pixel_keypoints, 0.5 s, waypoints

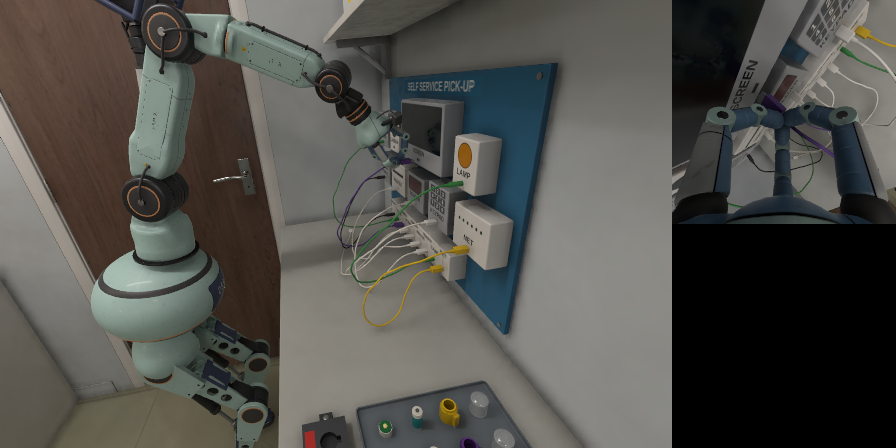R 159 -156 785, 65 63 42, -73 66 14, 2, tips 0 -9 130, 8 3 133, -8 3 133. Base. Camera 539, -9 -90 -42

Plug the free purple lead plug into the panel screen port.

R533355512566404501561411500t500500500i493498496m507498496 B500500500
